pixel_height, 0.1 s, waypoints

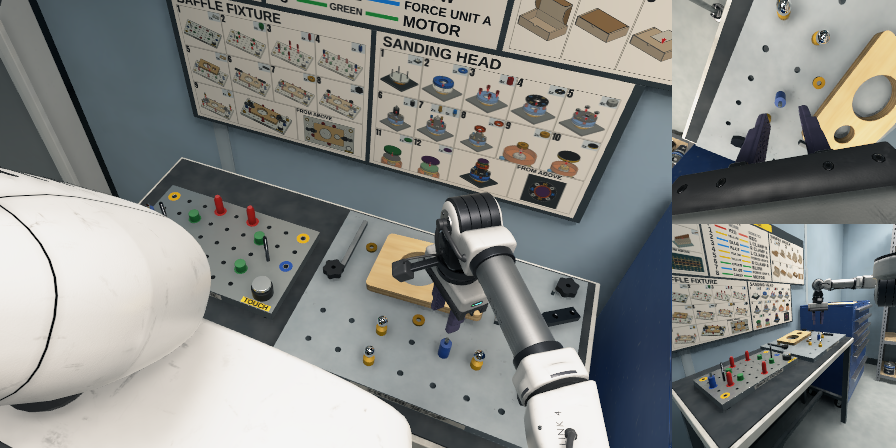R 173 745 482, 0 100 0, -37 0 93, 36. Base. Camera 887, 0 74 67, 100 0 0

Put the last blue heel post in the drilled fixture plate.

R449328105500500500500
